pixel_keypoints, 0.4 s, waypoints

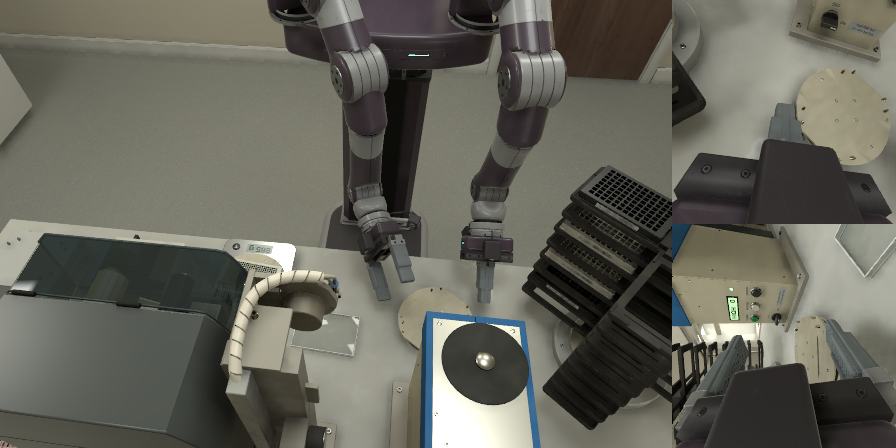R 116 123 963, 24 89 -40, -33 46 82, 94. L 303 149 989, -6 100 -4, -100 -6 2, 0. Camera 920, -2 -62 -78

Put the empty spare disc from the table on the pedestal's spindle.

R543535498573602498547629498 L647544498
